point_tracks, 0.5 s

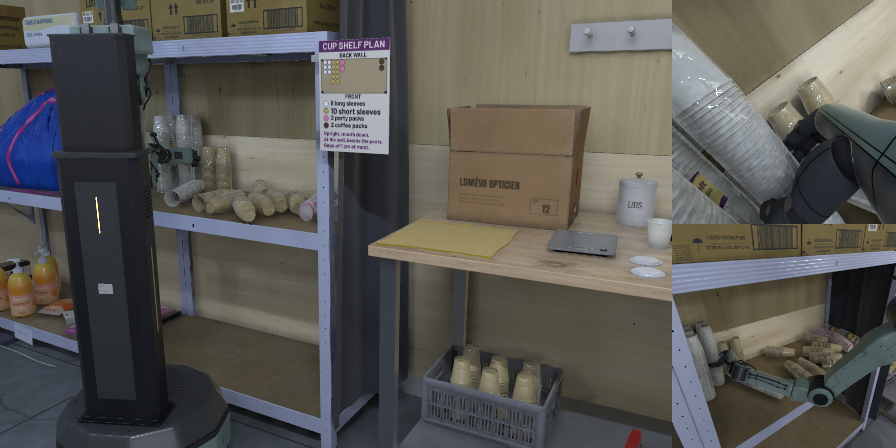R -712 -310 2799, -14 10 99, 99 -8 15, 61, tips 20 16 149, 28 96 150, 5 95 150, -16 91 145. Base. Camera 1326, -1 -97 -23
0: (181.0, 151.7, 2.681)
1: (175.2, 157.8, 2.793)
2: (192.7, 156.7, 2.805)
3: (0.020, 0.016, 0.149)
4: (0.028, 0.096, 0.150)
5: (0.005, 0.095, 0.150)
6: (-0.016, 0.091, 0.145)
base: (0.000, 0.000, 0.000)

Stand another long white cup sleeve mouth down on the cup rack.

0: (181.1, 153.5, 2.682)
1: (176.9, 159.6, 2.796)
2: (191.3, 158.7, 2.805)
3: (0.024, 0.058, 0.139)
4: (0.026, 0.072, 0.146)
5: (0.006, 0.083, 0.147)
6: (-0.016, 0.087, 0.145)
